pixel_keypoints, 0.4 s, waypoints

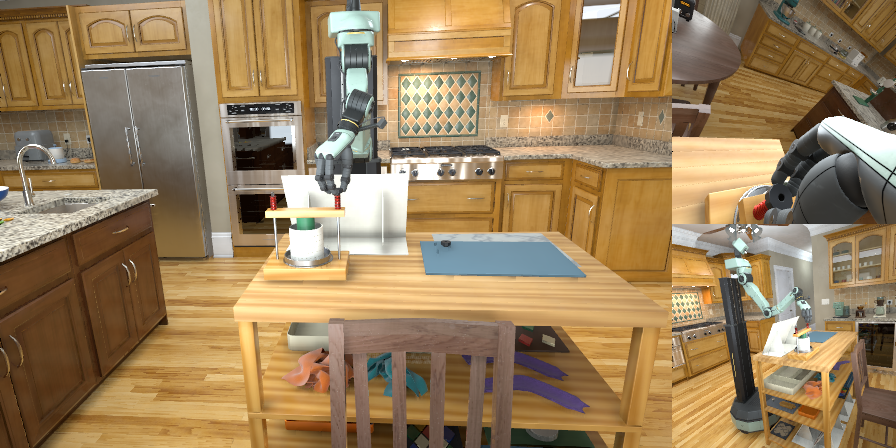R 3 -106 1258, 4 96 27, -74 21 -64, 25, tips 20 34 148, 31 78 150, 7 78 149, -14 52 68. Base. Camera 496, -3 -96 -27

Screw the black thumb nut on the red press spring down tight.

R498381498506443489494444509t500500500i500501500m500500499r500500500 B500500500
